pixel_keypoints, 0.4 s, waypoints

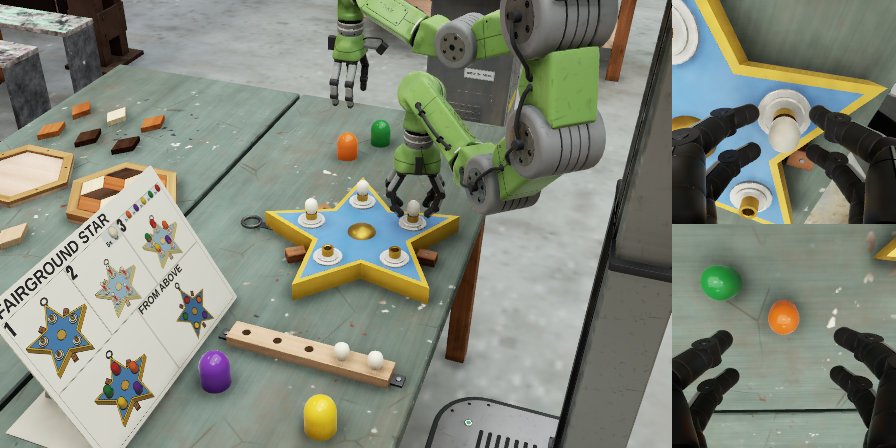R 33 -315 1802, 0 82 57, -34 53 -78, 82, tips 18 -49 147, 18 49 147, -18 49 147, -18 -49 147. L 161 -37 1560, 0 83 56, 100 2 -2, 39, tips 19 27 146, 18 -28 146, -18 -28 146, -18 28 146. Base. Camera 941, 0 -82 -57

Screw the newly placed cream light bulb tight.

R513231500520290501506317498t500500500i500500500m500500500r500500500 L581398499588466510566482487t500500500i500500500m500500500r500500500 B500500500
